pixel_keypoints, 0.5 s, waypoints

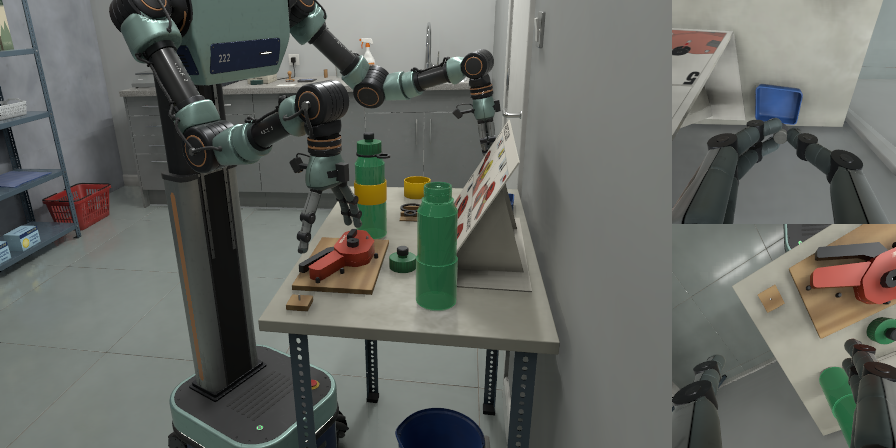R -12 13 1016, 5 93 36, 61 -31 73, 126, tips 0 -75 146, 12 74 147, -12 74 147. L 425 -205 1527, 22 92 31, 25 -36 90, 5, tips 0 11 145, 12 -10 146, -12 -12 146. Base. Camera 536, -5 -93 -36

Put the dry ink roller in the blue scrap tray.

R489415500 L654365510657427508657430513t500492497i500506497m500507497
